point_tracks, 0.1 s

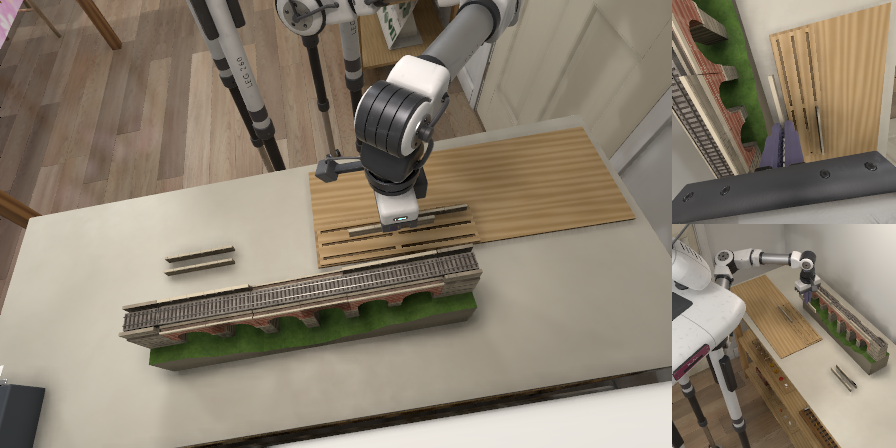R 87 -5 590, 12 48 87, -13 -86 49, 4. Base. Camera 670, -12 -47 -87
0: (390.8, 175.6, 0.485)
1: (391.8, 226.8, 0.584)
2: (388.7, 213.6, 0.596)
base: (0.000, 0.000, 0.000)

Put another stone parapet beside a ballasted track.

0: (356.7, 183.9, 0.454)
1: (363.8, 236.8, 0.552)
2: (361.2, 222.5, 0.564)
